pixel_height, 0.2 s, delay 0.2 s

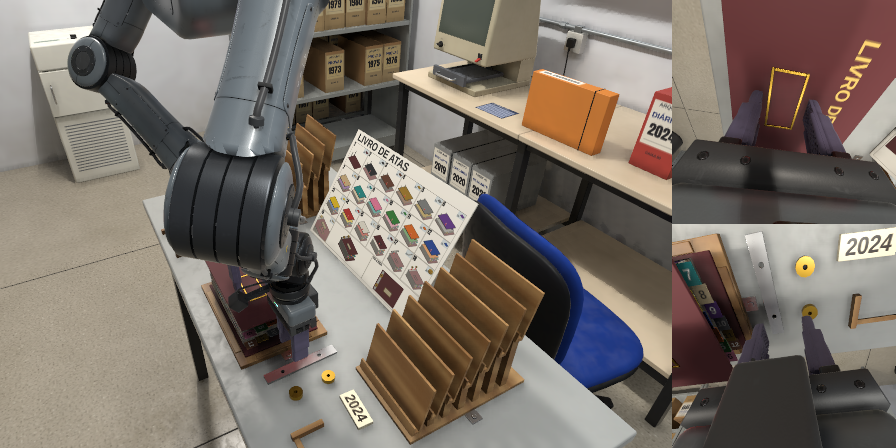R -76 682 612, 0 100 -1, 51 -1 -86, 42. L -174 671 769, 7 99 -13, 88 0 48, 49. Base. Camera 773, 0 57 82, 100 0 0

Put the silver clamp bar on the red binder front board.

R281340090 L244264133500500500502 B500500500
